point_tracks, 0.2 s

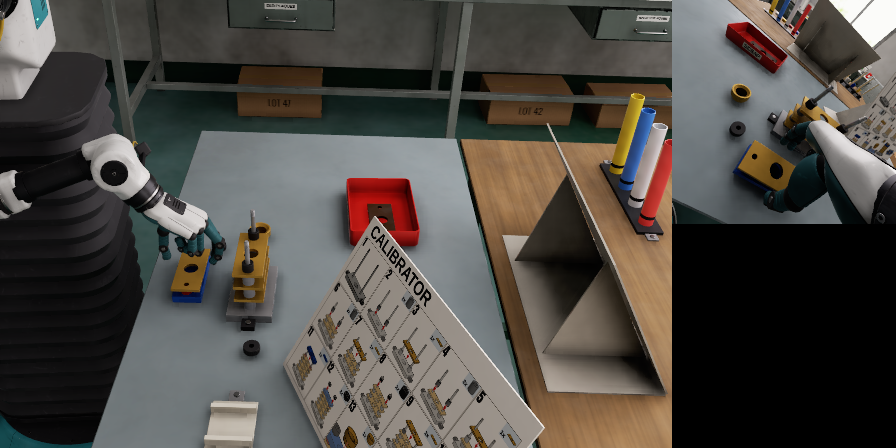R -268 56 1321, -3 81 59, 100 3 0, 71, tips 15 4 124, 24 90 125, 7 89 125, -10 40 66, -22 39 59. Base. Camera 1683, 3 -81 -58
0: (183.2, 199.3, 1.250)
1: (165.0, 252.4, 1.321)
2: (214.3, 254.1, 1.321)
3: (0.015, 0.004, 0.124)
4: (0.024, 0.090, 0.125)
5: (0.007, 0.089, 0.125)
6: (-0.010, 0.040, 0.066)
7: (-0.022, 0.039, 0.059)
base: (0.000, 0.000, 0.000)

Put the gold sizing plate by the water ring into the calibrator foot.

0: (183.3, 203.5, 1.254)
1: (165.1, 256.2, 1.325)
2: (214.3, 257.9, 1.325)
5: (0.007, 0.090, 0.125)
7: (-0.021, 0.039, 0.059)
